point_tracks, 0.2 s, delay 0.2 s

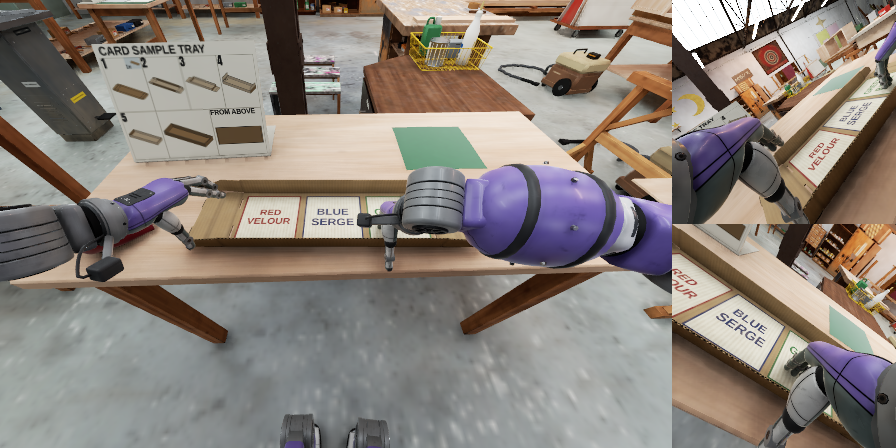R 109 42 487, 0 72 69, 4 -69 72, 96, tips 15 -11 123, 21 104 125, 4 103 126, -12 105 122. L -262 -11 445, 15 31 94, -36 90 -24, 96, tips 15 10 123, 21 -104 125, 4 -105 126, -12 -105 121. Base. Camera 1274, 0 -62 -78
0: (395.2, 197.9, 0.404)
1: (388.5, 264.1, 0.445)
2: (382.0, 223.7, 0.529)
3: (0.015, -0.011, 0.123)
4: (0.021, 0.104, 0.125)
5: (0.004, 0.103, 0.126)
6: (-0.012, 0.105, 0.122)
10: (145.7, 190.4, 0.332)
11: (187.9, 244.2, 0.431)
12: (217.0, 191.8, 0.459)
13: (0.015, 0.010, 0.123)
14: (0.021, -0.104, 0.125)
15: (0.004, -0.105, 0.126)
16: (-0.012, -0.105, 0.121)
base: (0.000, 0.000, 0.000)

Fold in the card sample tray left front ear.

0: (394.8, 200.9, 0.413)
1: (388.5, 266.7, 0.449)
2: (381.7, 227.9, 0.536)
3: (0.016, -0.010, 0.123)
5: (0.005, 0.105, 0.127)
10: (147.7, 206.2, 0.356)
11: (189.8, 251.0, 0.459)
12: (216.9, 200.7, 0.479)
13: (0.015, 0.010, 0.124)
14: (0.022, -0.104, 0.125)
15: (0.004, -0.104, 0.125)
